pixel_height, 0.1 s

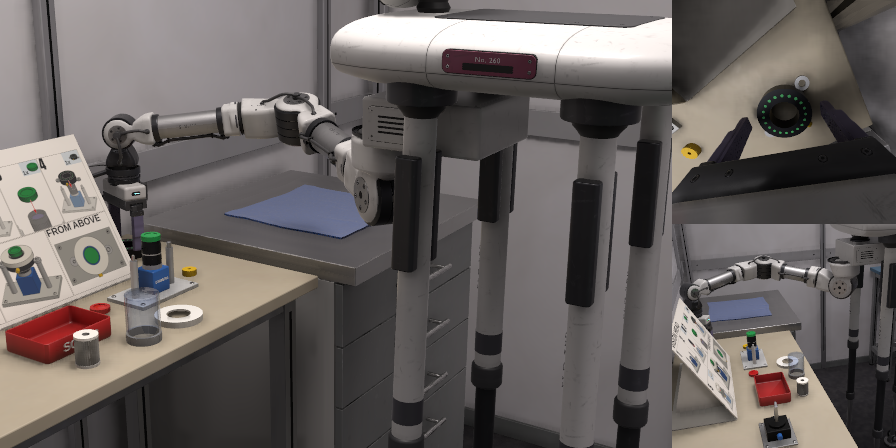R -432 609 1937, 0 100 -2, -59 1 81, 96. Base. Camera 644, 0 29 96, 100 0 0

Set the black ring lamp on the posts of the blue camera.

R126245019501500501501
